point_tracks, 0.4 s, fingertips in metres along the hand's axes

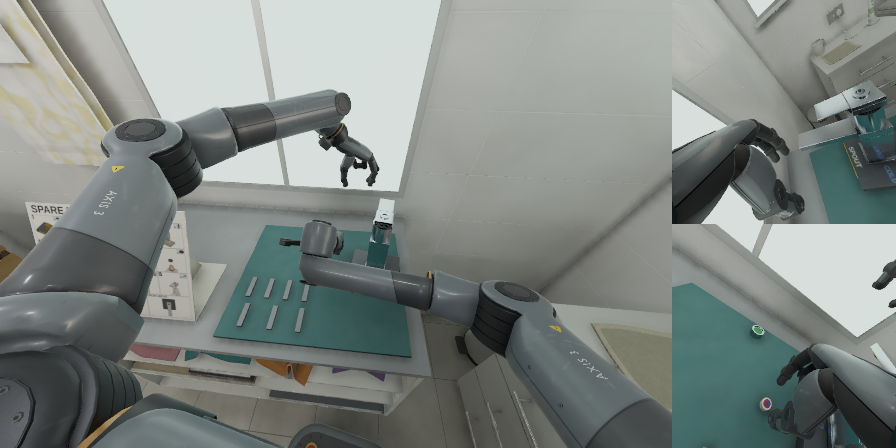R -25 102 692, 0 74 68, 27 -65 71, 20, tips 17 22 123, 26 71 125, 6 44 75, -13 41 67. L 65 -127 668, 1 73 68, -99 11 -10, 56, tips 17 -10 124, 27 -83 125, 6 -83 125, -13 -40 67. Base. Head 15 43. Camera 607, 0 -74 -68
0: (325.8, 228.0, 0.611)
1: (325.1, 260.9, 0.678)
2: (328.8, 251.2, 0.706)
3 thumb: (0.017, 0.022, 0.123)
4 index: (0.026, 0.071, 0.125)
5 middle: (0.006, 0.044, 0.075)
6 ring: (-0.013, 0.041, 0.067)
10: (359.4, 140.8, 0.586)
11: (344.2, 181.4, 0.664)
12: (369.2, 179.1, 0.672)
13 thumb: (0.017, -0.010, 0.124)
14 index: (0.027, -0.083, 0.125)
15 middle: (0.006, -0.083, 0.125)
16 ring: (-0.013, -0.040, 0.067)
base: (0.000, 0.000, 0.000)
head: (0.258, 0.743)

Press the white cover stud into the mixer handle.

0: (325.9, 236.8, 0.634)
1: (324.9, 267.8, 0.701)
2: (328.5, 258.1, 0.729)
3 thumb: (0.017, 0.021, 0.124)
4 index: (0.026, 0.072, 0.125)
13 thumb: (0.017, -0.011, 0.124)
15 middle: (0.006, -0.084, 0.125)
16 ring: (-0.013, -0.041, 0.067)
